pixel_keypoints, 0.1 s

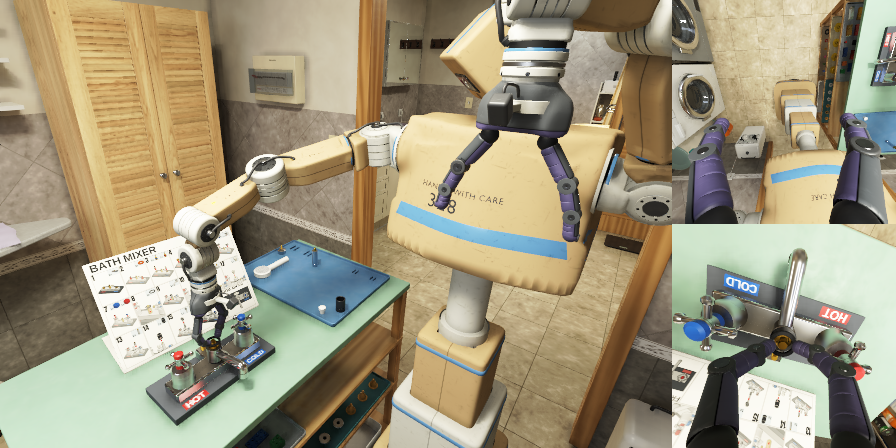R -307 282 919, -1 91 41, -40 37 -84, 18, tips 0 -18 145, 0 17 145. L 198 -14 442, -2 92 39, -78 -26 57, 126, tips 0 75 146, 0 -74 147. Base. Camera 759, 1 -91 -40

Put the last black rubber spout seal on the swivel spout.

R370609503380665496373673510t500504499i500493497 L685326500 B500500500
